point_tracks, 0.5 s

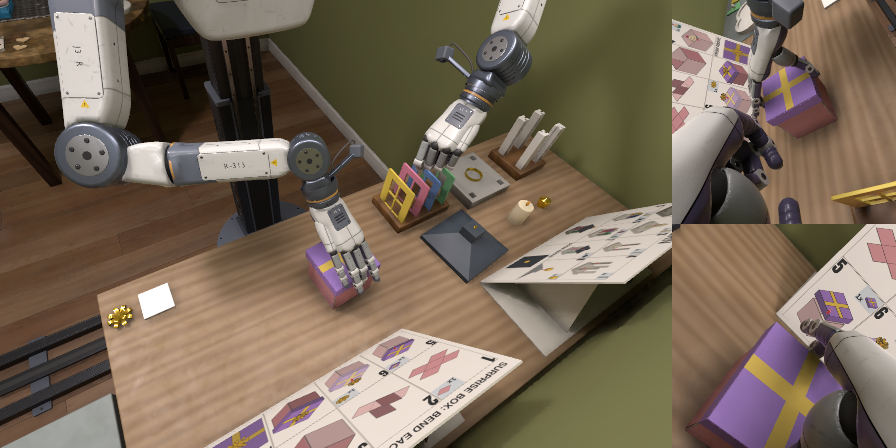R 10 58 690, -12 56 82, 64 67 -37, 96, tips 15 0 124, 26 138 104, 4 122 123, -16 137 106, -34 114 95. L 192 -121 692, -8 59 80, 70 -54 47, 15, tips 17 -25 106, 17 -68 108, 6 -44 74, -10 -40 66, -22 -39 60. Camera 687, 8 -60 -80
0: (348.5, 217.7, 0.592)
1: (322.0, 231.8, 0.712)
2: (358.6, 271.5, 0.669)
3: (0.015, 0.000, 0.124)
4: (0.026, 0.138, 0.104)
5: (0.004, 0.122, 0.123)
6: (-0.016, 0.137, 0.106)
7: (-0.034, 0.114, 0.095)
10: (448.0, 114.7, 0.596)
11: (432.7, 160.4, 0.700)
12: (423.0, 168.3, 0.684)
13: (0.017, -0.025, 0.106)
14: (0.017, -0.068, 0.108)
15: (0.006, -0.044, 0.074)
16: (-0.010, -0.040, 0.066)
17: (-0.022, -0.039, 0.060)

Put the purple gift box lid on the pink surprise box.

0: (348.4, 219.8, 0.599)
1: (322.2, 233.5, 0.719)
2: (358.4, 272.9, 0.676)
3: (0.015, 0.003, 0.124)
4: (0.026, 0.138, 0.103)
5: (0.003, 0.118, 0.124)
7: (-0.034, 0.115, 0.095)
10: (448.0, 114.7, 0.596)
11: (432.8, 160.3, 0.700)
12: (422.9, 168.3, 0.684)
14: (0.017, -0.068, 0.107)
15: (0.007, -0.044, 0.074)
16: (-0.010, -0.041, 0.066)
17: (-0.021, -0.039, 0.059)
